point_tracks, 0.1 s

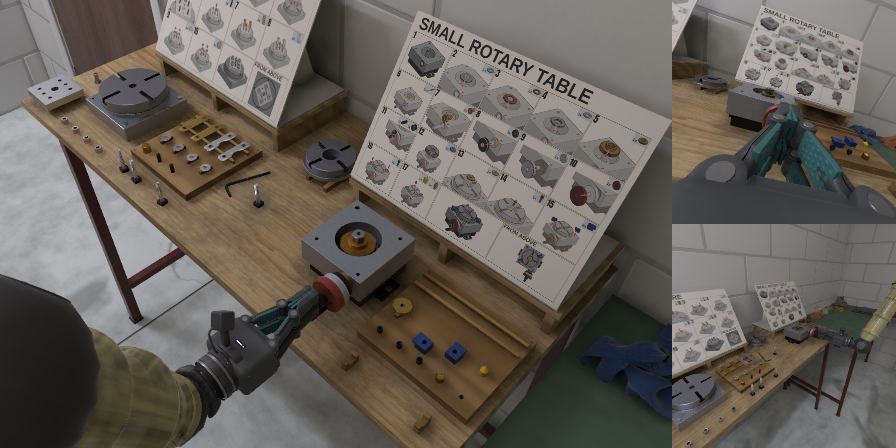R -43 117 884, 70 -51 50, 71 51 -49, 0. Base. Camera 1650, 0 -70 -71
0: (240.1, 355.7, 0.824)
1: (300.3, 300.4, 0.889)
2: (309.8, 308.3, 0.879)
base: (0.000, 0.000, 0.000)

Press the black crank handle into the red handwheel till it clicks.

0: (242.9, 353.0, 0.826)
1: (302.8, 298.2, 0.891)
2: (312.3, 306.1, 0.881)
